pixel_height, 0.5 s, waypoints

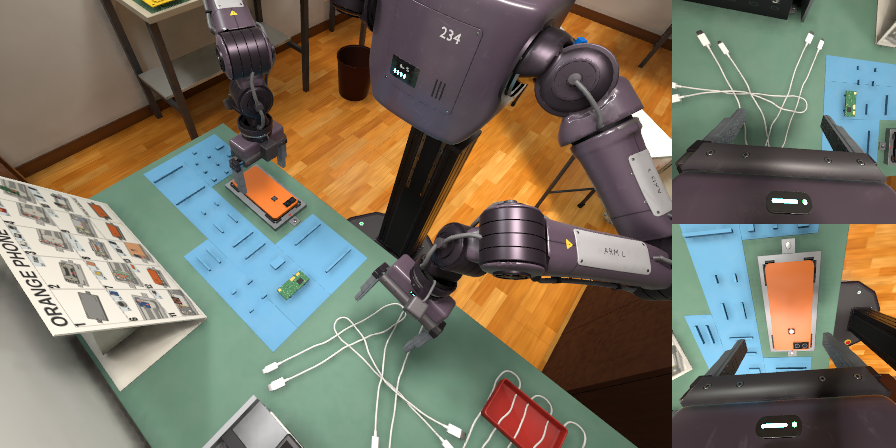R -138 606 538, -2 100 -5, 66 5 75, 110. L 122 593 195, -38 91 -18, -70 -15 70, 110. Base. Camera 719, 5 83 55, 100 -6 0

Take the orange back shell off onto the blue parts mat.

R260167116506503497500 L385319125500500500500 B500500500
